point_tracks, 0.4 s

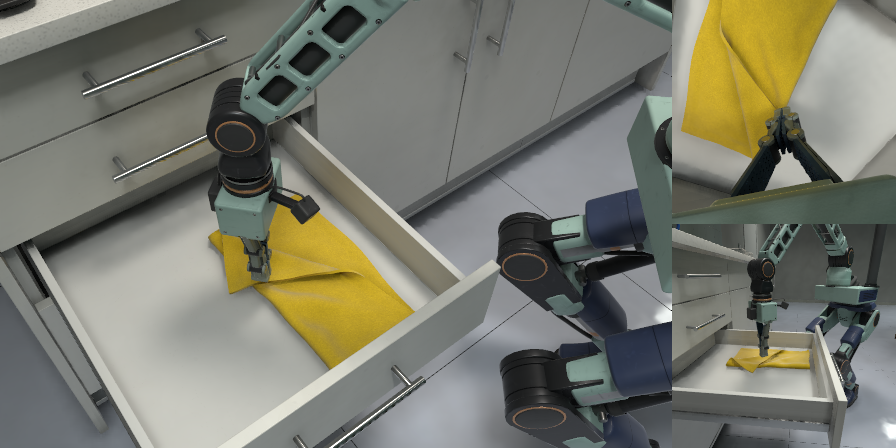R -109 64 941, 0 66 75, -20 74 -64, 0. Camera 1302, 0 -65 -76
0: (251.8, 212.0, 0.850)
1: (261.6, 262.2, 0.947)
2: (257.8, 273.0, 0.934)

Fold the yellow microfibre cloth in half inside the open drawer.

0: (229.8, 217.3, 0.868)
1: (243.1, 266.1, 0.965)
2: (235.5, 275.8, 0.953)
